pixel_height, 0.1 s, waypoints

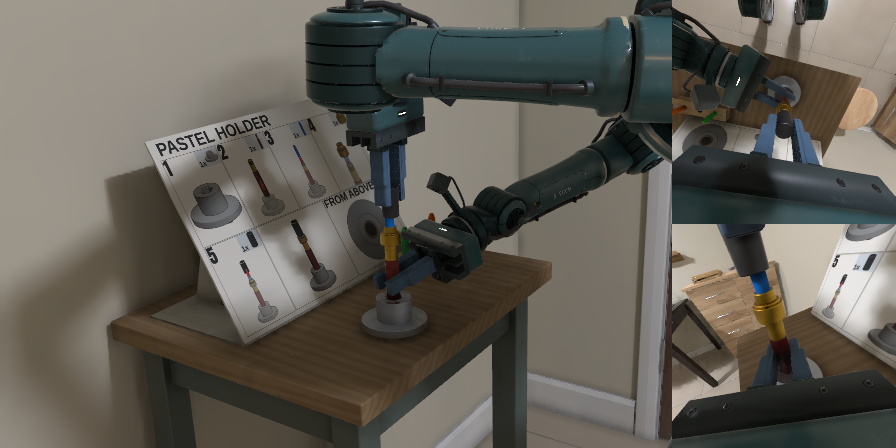R 45 418 1036, -80 26 -53, -55 0 83, 17. L 51 296 1039, 0 100 0, -61 0 -79, 21. Base. Camera 484, -2 31 95, 100 6 0

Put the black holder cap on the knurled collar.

R388281066500500500494 L389199178500501500494 B500500500
